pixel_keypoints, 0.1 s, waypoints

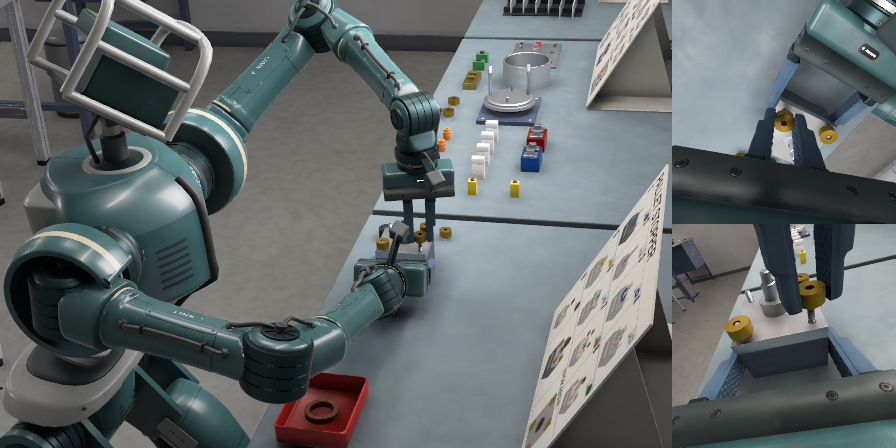R 110 67 1848, 24 -18 95, 97 5 -24, 84. L 136 15 1813, 7 88 46, -100 7 1, 20. Base. Camera 943, -7 -89 -46

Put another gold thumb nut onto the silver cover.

R550583500536556499592560500 L580414501576514501589513501
